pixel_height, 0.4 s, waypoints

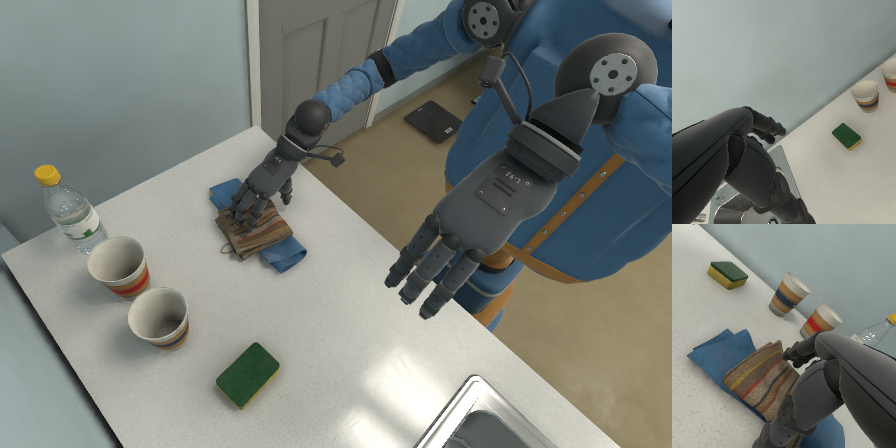R -54 712 514, -12 99 -12, -67 -17 -72, 96, tips 17 -13 122, 29 105 124, 6 107 125, -18 107 121. L 163 371 227, 0 100 0, 71 0 70, 96, tips 17 13 122, 29 -106 123, 6 -107 125, -18 -107 121. Camera 758, 11 82 57, 99 -13 0

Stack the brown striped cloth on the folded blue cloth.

R270188112t500500500i500502500m500500500r500500499 L435253388500500500500
